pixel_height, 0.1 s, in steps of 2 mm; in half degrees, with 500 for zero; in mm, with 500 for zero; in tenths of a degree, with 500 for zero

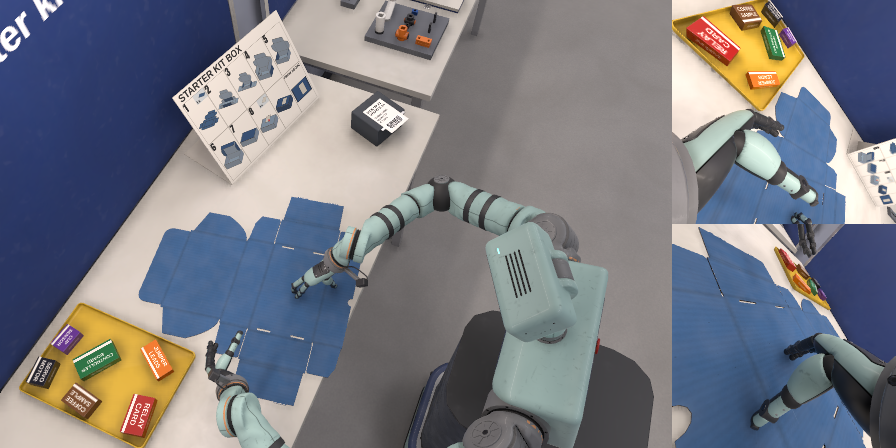R -47 1325 594, -3 100 0, -97 -3 -25, 81, tips 12 -10 103, 18 89 104, 4 90 105. L -238 1190 413, 11 12 99, 71 -70 0, 81, tips 13 10 103, 18 -89 104, 3 -90 105. Base. Camera 2137, 0 86 51, 100 0 0

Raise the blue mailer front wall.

R322292405500503499500t503498500i500500500m501497501 L224339474500500500500t500500500i500500500m500500500
